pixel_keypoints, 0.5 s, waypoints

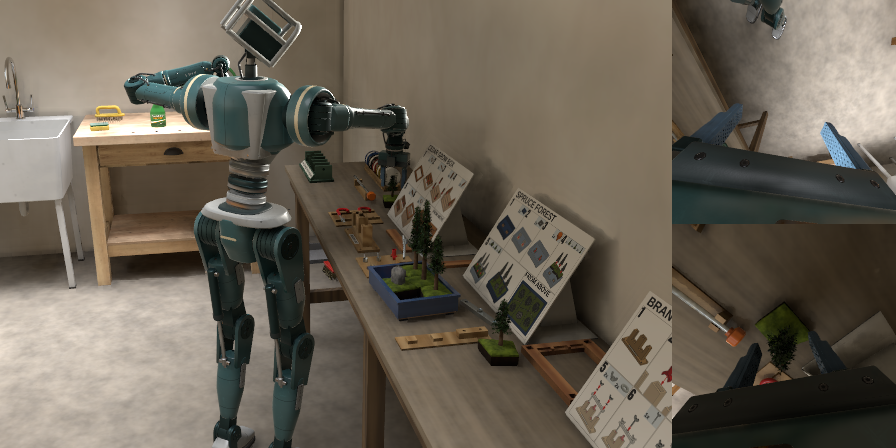R 214 -149 2778, -1 94 33, 94 13 -33, 66. L -409 -369 2712, 0 94 34, -96 -9 25, 110. Base. Camera 877, 0 -94 -34

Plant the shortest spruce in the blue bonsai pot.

R557399502545444502567448502 L386298500 B500500499
